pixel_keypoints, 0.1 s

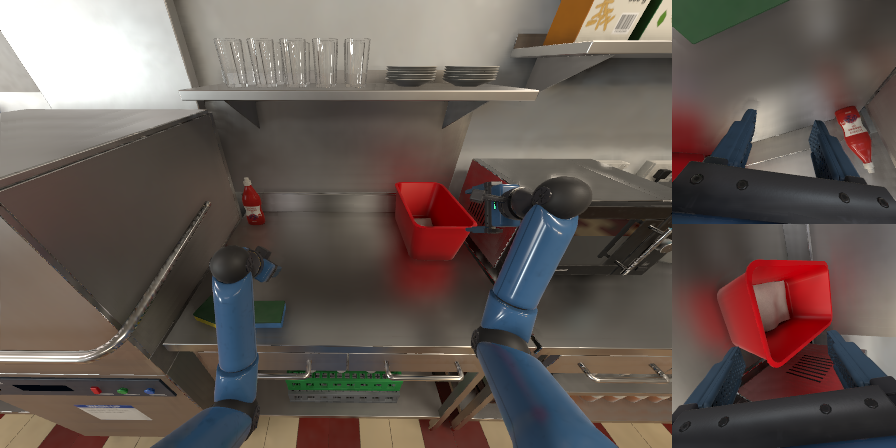R 377 -37 618, -8 4 100, 2 -100 4, 94. L -205 121 666, 1 19 98, -86 -49 11, 61. Camera 601, 0 -82 -58

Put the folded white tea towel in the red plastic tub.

done
